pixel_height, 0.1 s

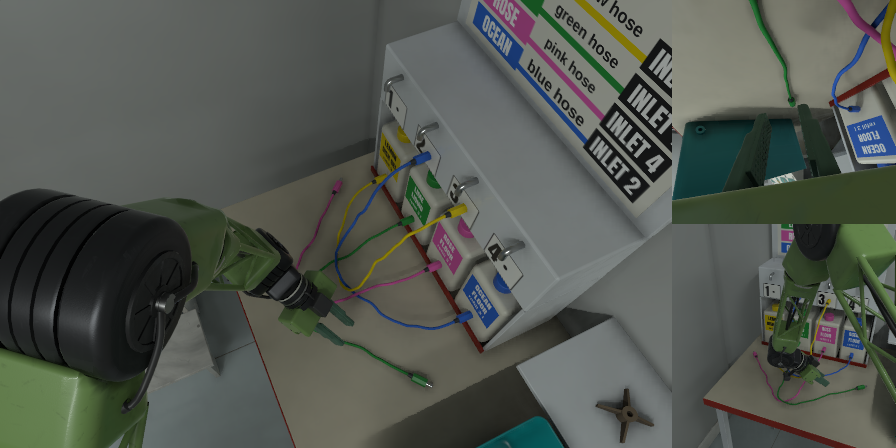R 10 922 263, 62 72 -32, 46 0 89, 32. Base. Camera 1015, -1 88 48, 100 1 0

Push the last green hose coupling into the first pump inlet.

R365345077500502500500 B500500500
